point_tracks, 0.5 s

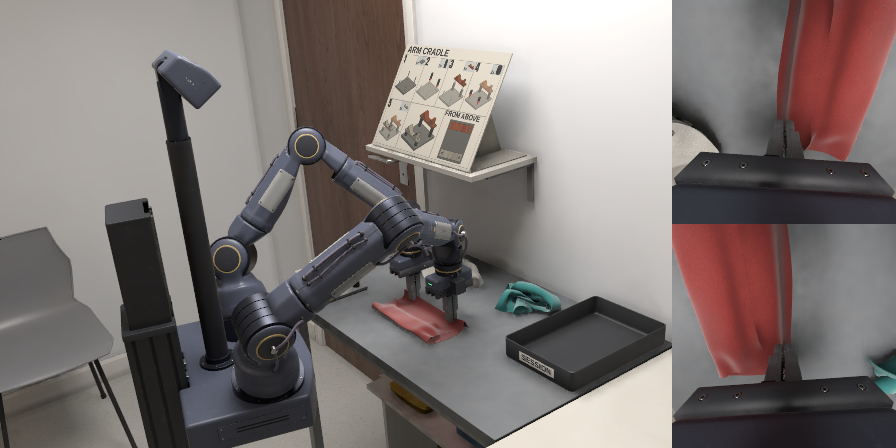R 284 227 1835, 11 93 36, 85 -27 46, 2. L 207 187 1964, 11 93 35, -85 27 -45, 2. Base. Camera 913, -11 -93 -35
0: (447.4, 271.1, 1.792)
1: (446.5, 316.6, 1.830)
2: (453.4, 313.6, 1.840)
10: (409.9, 252.1, 1.922)
11: (409.9, 295.1, 1.959)
12: (416.7, 292.4, 1.969)
base: (0.000, 0.000, 0.000)

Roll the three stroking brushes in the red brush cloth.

0: (442.9, 265.2, 1.780)
1: (443.7, 310.6, 1.820)
2: (450.0, 307.7, 1.829)
10: (404.2, 246.8, 1.908)
11: (405.1, 290.0, 1.946)
12: (412.8, 286.7, 1.957)
